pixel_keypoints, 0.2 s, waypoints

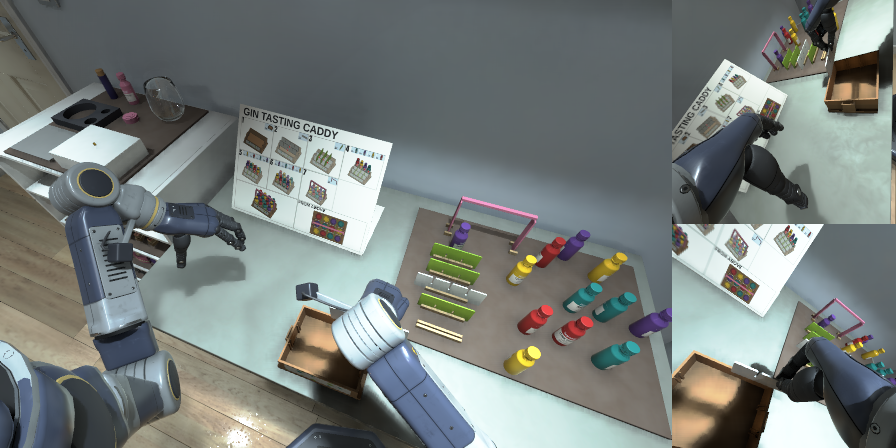R 62 181 607, -6 65 76, 44 -66 60, 0, tips 14 45 123, 17 48 125, 6 50 123, -10 43 56, -22 42 51. L -249 59 631, 0 63 78, -92 30 -25, 96, tips 15 12 123, 21 -106 124, 4 -106 125, -13 -107 122, -28 -104 102. Base. Camera 710, 0 -63 -78

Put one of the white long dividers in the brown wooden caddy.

R518593493508647492513634493t503523489i502488495m499493496r500499501l500500500 B500500500
